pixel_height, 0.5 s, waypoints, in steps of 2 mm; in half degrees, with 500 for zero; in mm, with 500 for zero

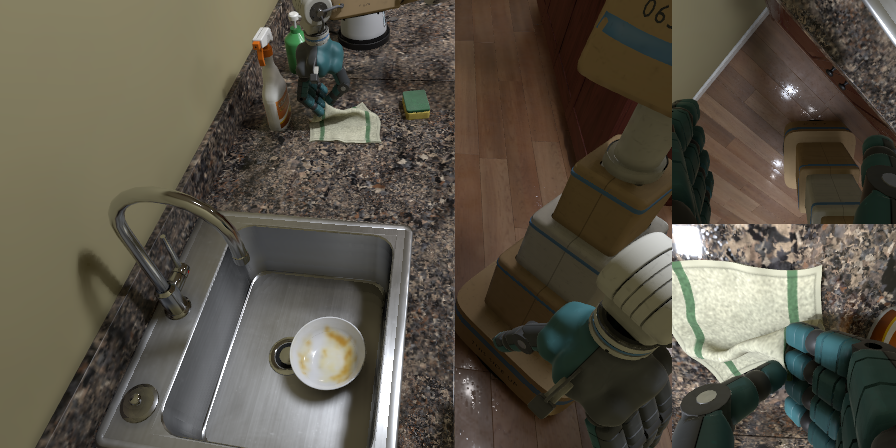R -84 705 1035, 2 99 10, -99 1 11, 0, tips 0 -11 178, 43 12 183, 14 12 183, -14 12 183, -43 12 183. L 252 613 199, 0 100 0, -58 0 82, 156, tips 0 97 180, 43 -93 183, 14 -93 183, -14 -93 183, -43 -93 183. Camera 1650, -6 77 64, 100 8 0

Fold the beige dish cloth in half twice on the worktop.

R325104466499501501500t500515493i500494498m500494498r500494498l500494498 L563393518500500500500
